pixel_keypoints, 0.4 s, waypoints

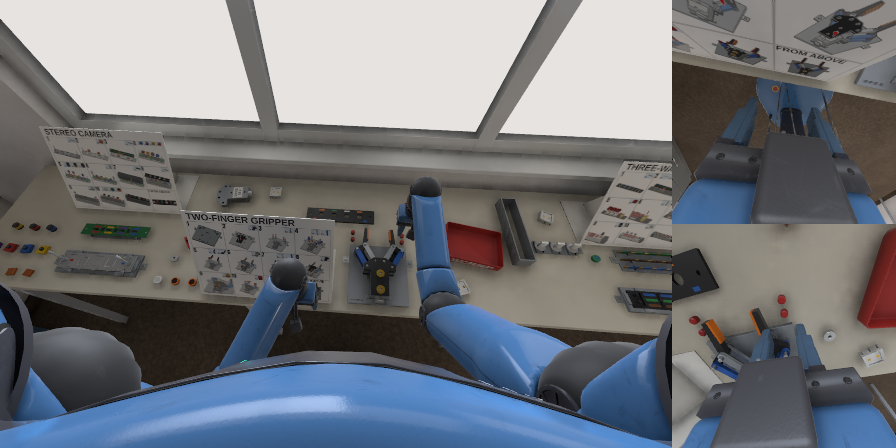R 234 26 914, 0 51 86, 99 11 -6, 34. L -101 224 781, 0 51 86, 100 6 -3, 72. Base. Camera 886, 0 -51 -86

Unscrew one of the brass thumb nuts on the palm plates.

R572493460556516471571528458 L458597500 B500500500
